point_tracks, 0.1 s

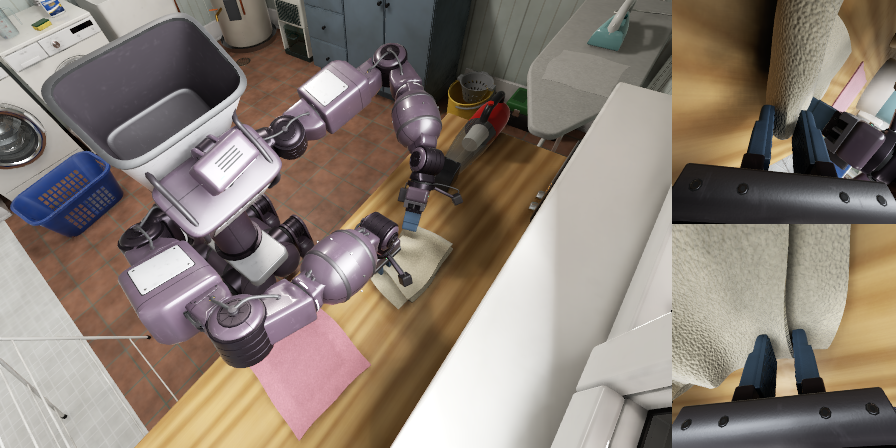R 120 107 876, 14 52 84, -74 62 -26, 20. L 202 3 891, -19 95 24, -32 17 -93, 21. Camera 820, -11 -56 -82
0: (378.6, 241.7, 0.775)
1: (385.2, 258.3, 0.881)
2: (374.9, 268.0, 0.871)
10: (420.6, 180.4, 0.862)
11: (408.7, 225.3, 0.872)
12: (410.4, 222.6, 0.910)

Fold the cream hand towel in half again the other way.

0: (378.9, 242.5, 0.777)
1: (385.3, 259.0, 0.883)
2: (375.0, 268.7, 0.872)
10: (421.1, 179.6, 0.859)
11: (409.1, 224.6, 0.869)
12: (410.7, 222.1, 0.905)
